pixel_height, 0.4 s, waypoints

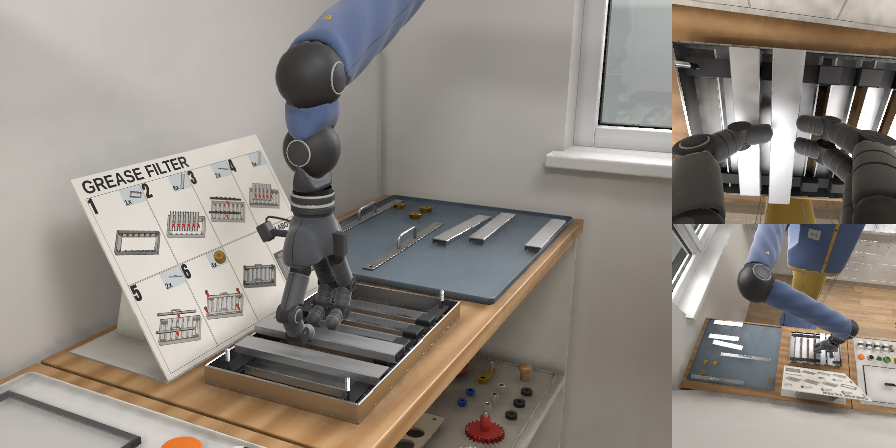R -34 446 993, 0 100 0, 47 0 89, 26, tips 0 -25 159, 15 23 161, -15 23 160. Base. Camera 488, 0 28 96, 100 1 0

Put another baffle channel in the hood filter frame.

R314337033500500500486t500507497i500494498m500495498
